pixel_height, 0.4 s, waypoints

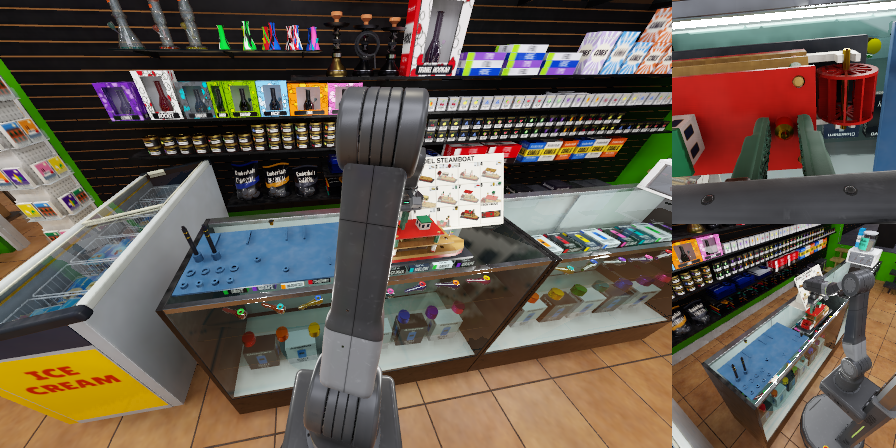R 205 445 599, 0 100 1, -99 0 -16, 22. Head 4 36. Camera 579, 0 59 81, 100 0 0

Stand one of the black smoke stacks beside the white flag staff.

R397220153 E501500
